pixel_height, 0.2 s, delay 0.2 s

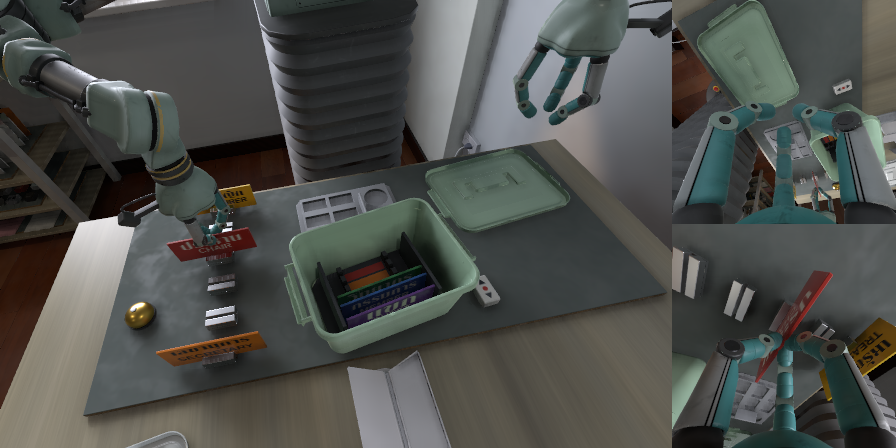R -264 467 380, 0 100 0, -18 0 98, 0, tips 0 -10 145, 6 4 143, -5 4 144. L 294 293 451, 0 100 0, 35 0 -94, 23, tips 0 20 146, 17 -10 146, -17 -10 146. Base. Camera 554, -5 76 64, 100 7 0

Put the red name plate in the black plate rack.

R192202173500500500501t500512494i488492492m512492492 Lt500500499i500500500m500500500 B500500500
